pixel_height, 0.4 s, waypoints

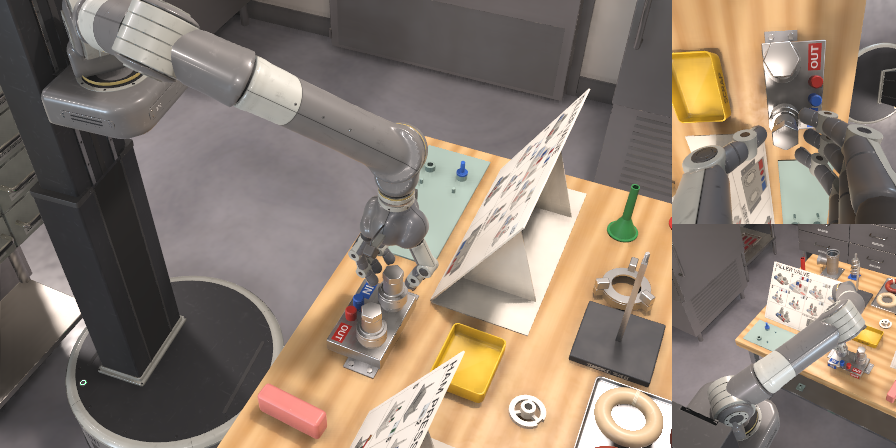R 63 1088 973, 0 100 0, -84 0 54, 50, tips 0 -35 176, 30 27 177, 0 37 179, -30 27 177. Camera 1206, -3 70 71, 100 4 0

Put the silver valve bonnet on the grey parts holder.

R393271117500573500500t500497500i500507501m500499499r500508501
